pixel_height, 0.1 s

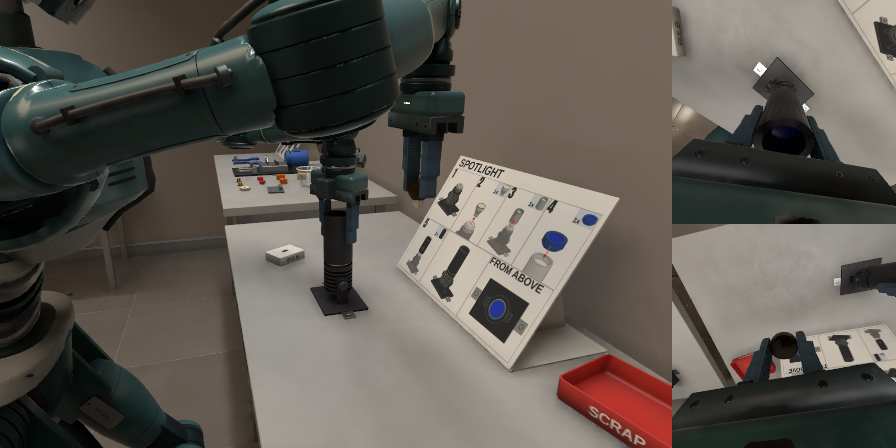R 112 127 572, 0 100 0, -33 0 94, 34. L 5 275 809, 0 100 0, 72 0 -70, 58. Base. Camera 419, 0 30 95, 100 0 0

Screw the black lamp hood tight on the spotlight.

R418184292500500500494 L336233142500547500490 B500500500
